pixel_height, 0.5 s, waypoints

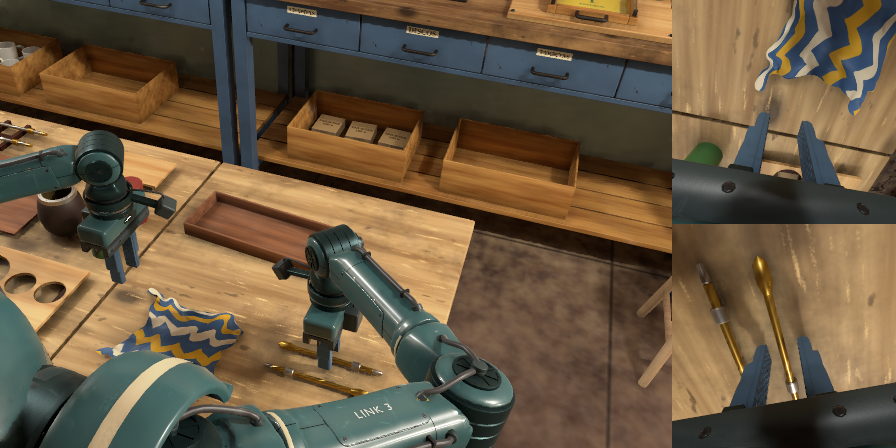R 19 798 662, 0 100 -1, 32 1 95, 28. L -308 729 767, 0 100 0, -32 0 -95, 30. Base. Camera 816, 2 63 77, 100 -4 0

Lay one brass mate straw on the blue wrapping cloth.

R328354013500500500491 L124267087 B500500500
